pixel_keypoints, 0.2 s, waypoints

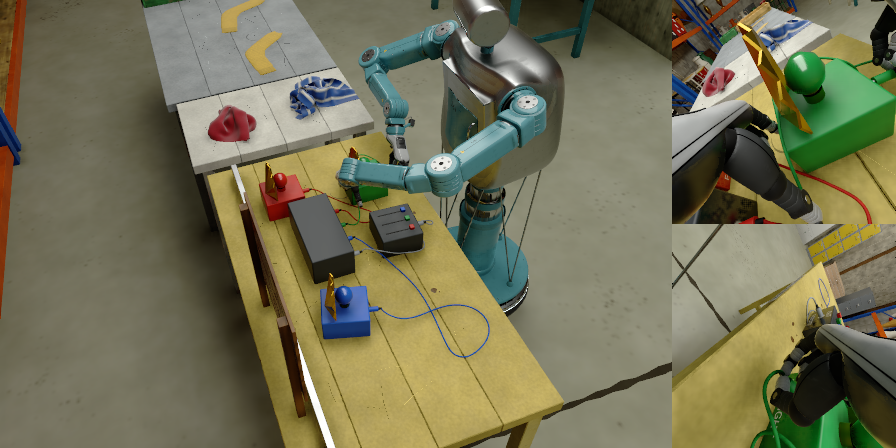R 197 -170 2015, -27 75 60, 34 66 -67, 0, tips 18 42 106, 20 58 108, 6 44 67. L 50 -101 1924, 21 63 75, 47 61 -64, 72, tips 15 12 123, 16 -105 124, 7 -44 74. Base. Camera 2159, -6 -70 -71

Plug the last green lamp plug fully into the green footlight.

R564383499554421502557429499t501509495i501492495m500500497 L507415501520464502508443499t500499500i499501501m500500500 B500501500
